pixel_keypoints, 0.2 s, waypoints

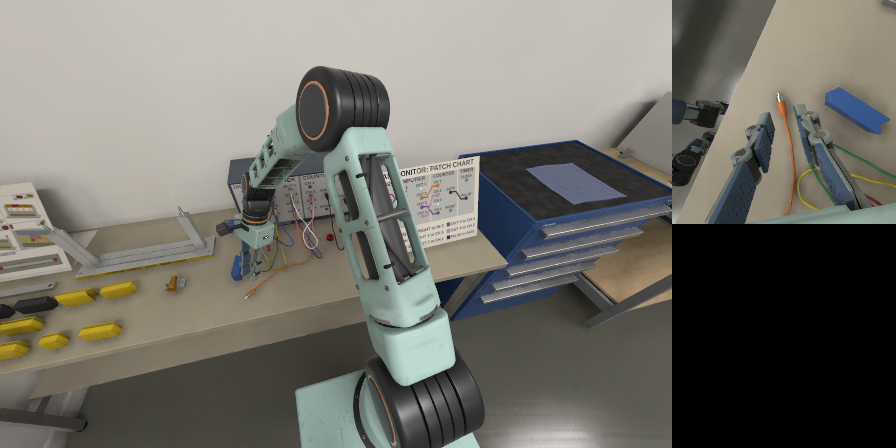R -258 143 718, -24 85 46, -79 -45 42, 28. Base. Head -14 46. Camera 706, 0 -70 -72

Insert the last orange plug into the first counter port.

R418540527419592526409580527 B500500500 E500500
